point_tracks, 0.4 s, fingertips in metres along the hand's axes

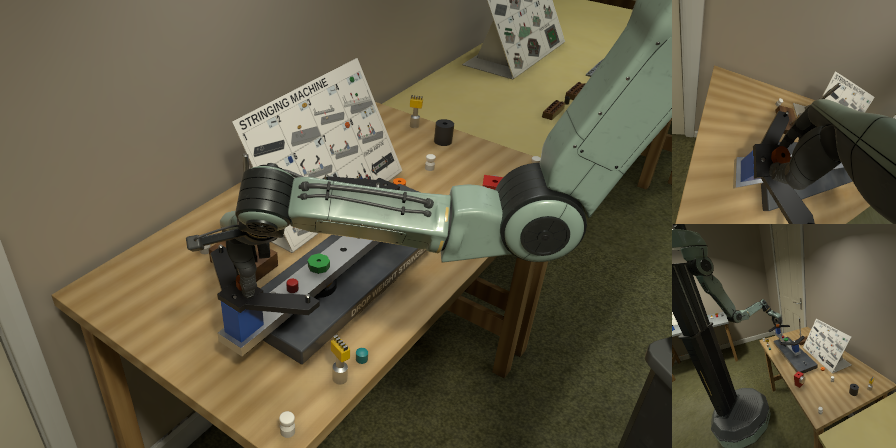R -147 87 1076, 0 80 59, -31 -56 76, 16, tips 20 32 149, 21 79 151, 8 54 83, -13 51 75. Base. Camera 895, 1 -81 -59
0: (238.0, 216.6, 1.005)
1: (246.5, 283.8, 1.063)
2: (241.9, 270.0, 1.090)
3 thumb: (0.020, 0.032, 0.149)
4 index: (0.021, 0.079, 0.151)
5 middle: (0.008, 0.054, 0.083)
6 ring: (-0.013, 0.051, 0.075)
base: (0.000, 0.000, 0.000)

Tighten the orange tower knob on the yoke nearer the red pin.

0: (237.8, 216.5, 1.005)
1: (246.3, 283.8, 1.062)
2: (241.7, 270.0, 1.090)
3 thumb: (0.008, 0.033, 0.148)
4 index: (0.034, 0.078, 0.150)
6 ring: (-0.013, 0.051, 0.074)
